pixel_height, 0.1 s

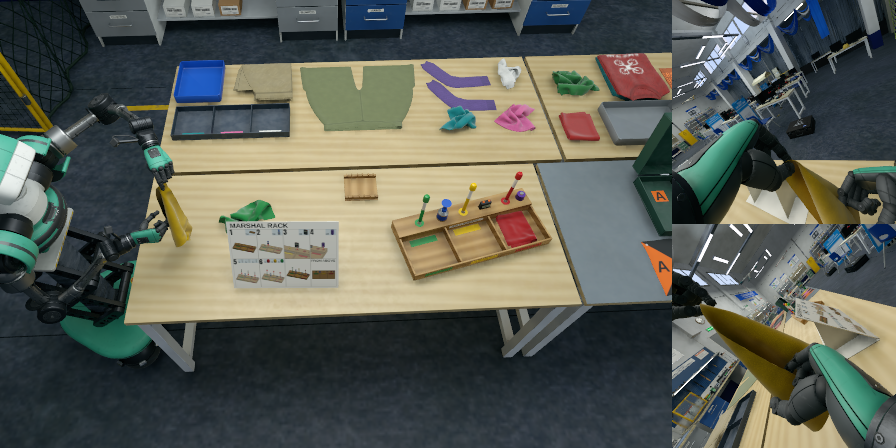R -655 1472 971, 30 9 95, 95 0 -30, 18, tips 15 24 124, 16 70 125, 6 44 74, -10 40 66, -22 39 60. L -602 1301 977, 12 90 -43, -54 42 73, 0, tips 16 -39 124, 17 -52 124, 7 -45 63, -10 -43 56, -22 -42 51. Base. Camera 1725, 0 84 53, 100 0 0

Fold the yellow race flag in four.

R161214254500500500499t500500500i499500500m500500500r500500500l501500499 L161186424500500500501t503466482i506531481m500500500r500500500l501501501 B500500500
